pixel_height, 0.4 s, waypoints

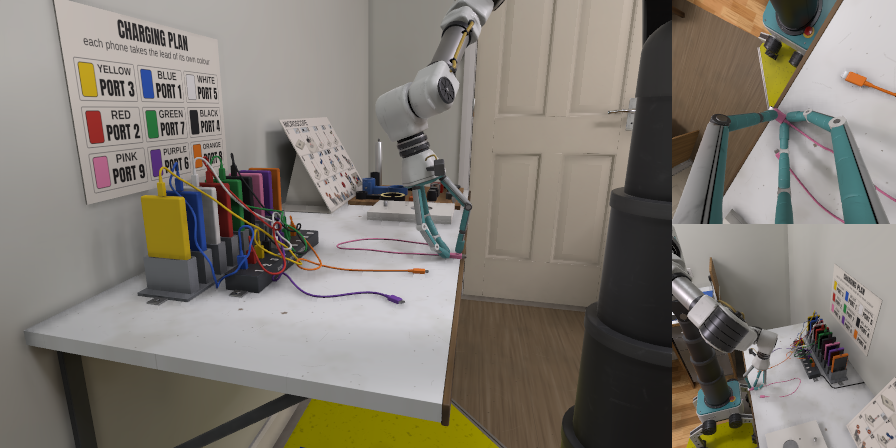R 218 271 828, 33 94 -9, -90 34 27, 14, tips 0 -18 199, 9 5 199, -9 6 199. Base. Camera 286, 0 25 97, 100 2 0

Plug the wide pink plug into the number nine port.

R455250015500499500499t500500500i500500500m500500500 B500500500
